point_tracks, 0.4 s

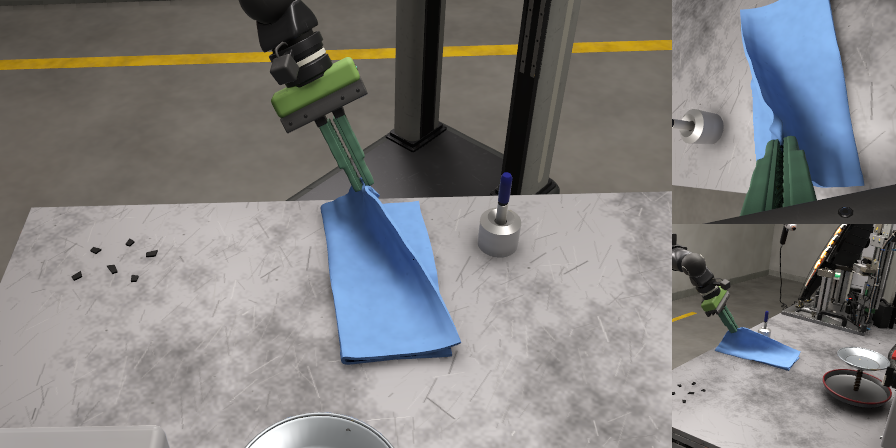R 32 -59 1052, 44 86 26, -90 43 11, 4. Camera 756, -4 -73 -68
0: (317.9, 93.2, 1.021)
1: (368.1, 173.3, 1.050)
2: (351.4, 181.3, 1.053)

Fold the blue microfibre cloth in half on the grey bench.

0: (287.0, 92.1, 1.021)
1: (337.4, 173.5, 1.045)
2: (324.3, 178.8, 1.054)
